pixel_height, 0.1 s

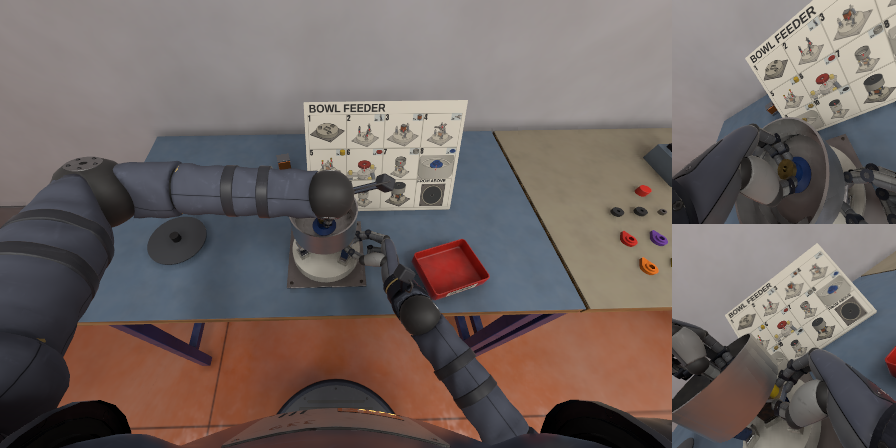R 38 573 346, -84 31 46, 48 0 88, 15, tips 15 31 124, 23 60 125, 6 61 125, -10 43 56, -22 42 50. L -26 513 380, 0 100 0, 30 0 -95, 21, tips 15 -29 124, 24 -63 125, 6 -65 125, -10 -43 56, -22 -42 51. Base. Head 0 55. Camera 680, 0 82 57, 100 0 0

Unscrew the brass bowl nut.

R351243105500500500485t501512497i499496498m500492496r500500500l500500500 L323215167500501500487t500501500i500499500m500499500r500500500l500500500 B500500500
